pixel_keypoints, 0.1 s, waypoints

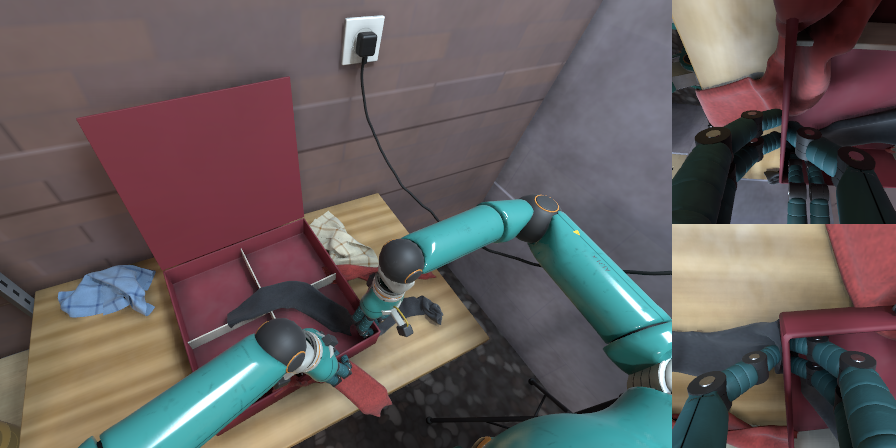R 75 216 704, -13 67 73, -86 30 -42, 2, tips 0 -10 145, 12 9 146, -12 8 146. L 1 264 641, 33 42 84, -50 -68 54, 0, tips 0 7 144, 12 -7 146, -12 -7 146. Base. Camera 1447, 8 -65 -75

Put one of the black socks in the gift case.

R547603488538643488531647492t500512494i500491496m500490496 L477690504497692503502706503t500471480i500526486m500528484 B499500500
